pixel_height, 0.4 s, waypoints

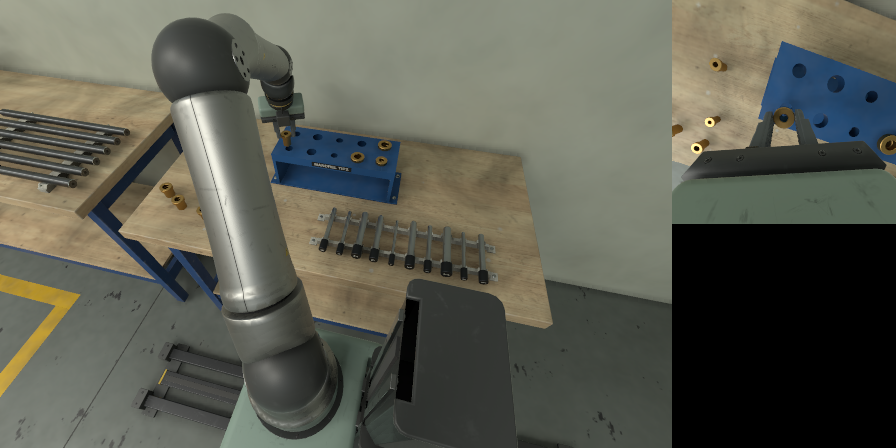R -143 536 726, -5 97 25, 98 0 18, 30. Base. Camera 728, 0 80 60, 100 0 0

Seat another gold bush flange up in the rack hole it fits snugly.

R286134179500500500471
